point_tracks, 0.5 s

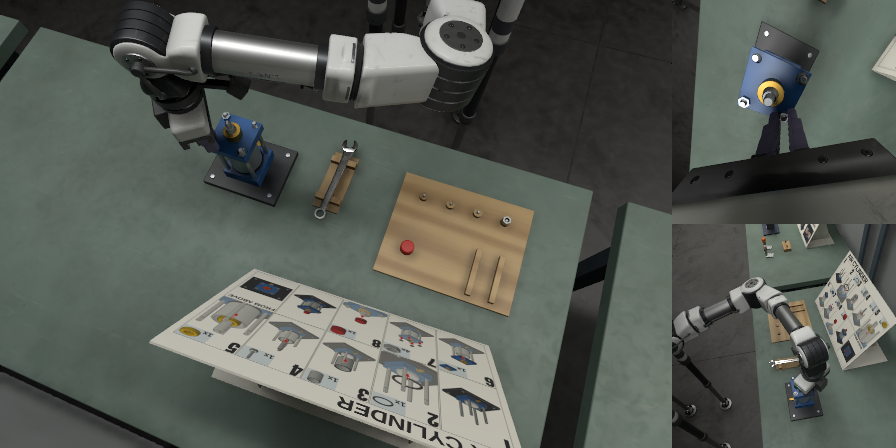R -207 -138 703, 5 32 94, 27 91 -33, 12. Base. Camera 747, -5 -33 -94
0: (180.5, 94.5, 0.589)
1: (207.3, 130.8, 0.708)
2: (210.7, 147.2, 0.697)
base: (0.000, 0.000, 0.000)

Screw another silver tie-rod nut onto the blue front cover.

0: (180.5, 94.6, 0.589)
1: (206.9, 127.0, 0.710)
2: (211.2, 151.3, 0.695)
